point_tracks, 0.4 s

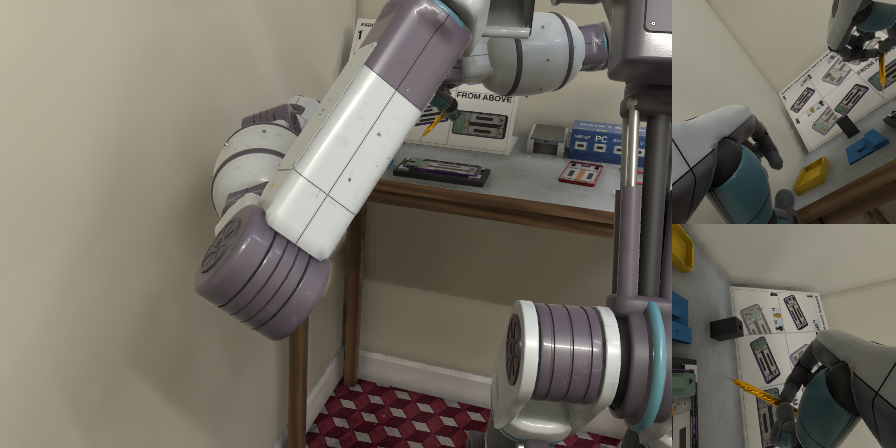R 234 -237 1474, 54 44 72, -41 -61 68, 0, tips 26 45 134, 28 67 135, 9 56 78. L -59 -153 1407, 1 43 90, -17 89 -42, 15, tips 24 -33 133, 26 -83 135, 8 -54 93. Base. Camera 1254, 3 -93 -37
0: (421.7, 74.7, 1.387)
1: (450.2, 111.2, 1.467)
2: (445.2, 106.4, 1.480)
3: (0.026, 0.045, 0.134)
4: (0.028, 0.067, 0.135)
5: (0.009, 0.056, 0.078)
10: (301.9, 111.2, 1.299)
11: (303.6, 153.2, 1.400)
12: (307.0, 138.2, 1.415)
13: (0.024, -0.033, 0.133)
14: (0.026, -0.083, 0.135)
15: (0.008, -0.054, 0.093)
base: (0.000, 0.000, 0.000)

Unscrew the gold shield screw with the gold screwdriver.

0: (411.8, 83.2, 1.362)
1: (443.4, 108.7, 1.450)
2: (436.9, 104.3, 1.462)
3: (0.027, 0.051, 0.131)
4: (0.029, 0.062, 0.133)
10: (301.7, 111.1, 1.299)
11: (303.4, 153.2, 1.400)
12: (306.9, 138.1, 1.414)
14: (0.026, -0.084, 0.135)
